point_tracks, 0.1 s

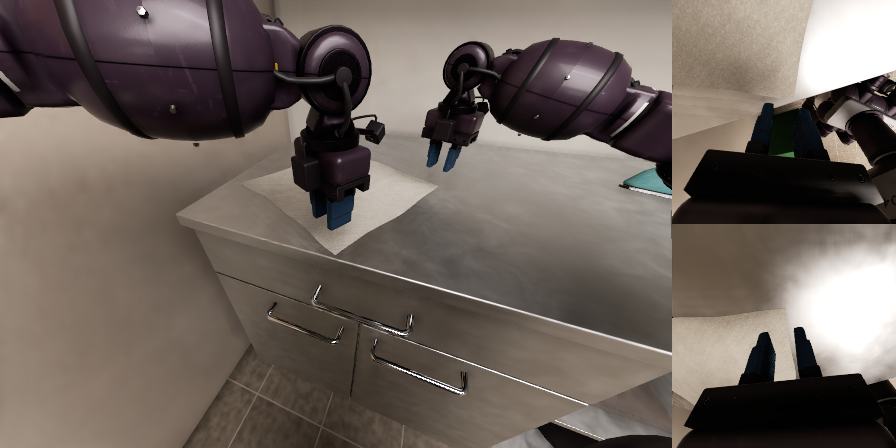R 235 -138 500, 1 79 61, 72 41 -55, 27. L -7 -17 335, 0 79 62, 62 48 -62, 27. Camera 1165, 0 -79 -62
0: (457.6, 100.4, 0.427)
1: (430.2, 158.3, 0.513)
2: (450.7, 163.8, 0.487)
10: (328.8, 126.9, 0.261)
11: (340.5, 218.8, 0.320)
12: (321.4, 204.5, 0.350)

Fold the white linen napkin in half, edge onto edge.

0: (452.0, 103.4, 0.440)
1: (426.3, 159.0, 0.527)
2: (445.5, 164.8, 0.500)
10: (332.4, 132.3, 0.271)
11: (344.1, 219.7, 0.332)
12: (323.2, 206.8, 0.359)
